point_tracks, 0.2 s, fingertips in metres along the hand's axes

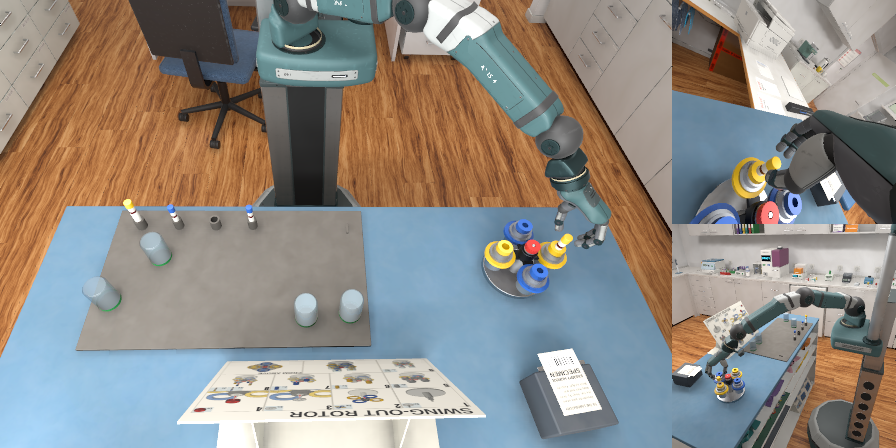R 499 18 849, 1 60 80, 75 53 -40, 30, tips 15 24 124, 21 69 126, 4 70 125. Base. Camera 862, 4 -56 -83
0: (599.4, 194.4, 0.753)
1: (558.5, 225.1, 0.859)
2: (581.7, 237.8, 0.839)
3 thumb: (0.015, 0.024, 0.124)
4 index: (0.021, 0.069, 0.126)
5 middle: (0.004, 0.070, 0.125)
base: (0.000, 0.000, 0.000)

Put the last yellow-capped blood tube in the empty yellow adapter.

0: (589.7, 185.0, 0.735)
1: (549.2, 217.5, 0.842)
2: (572.4, 230.5, 0.821)
4 index: (0.021, 0.070, 0.126)
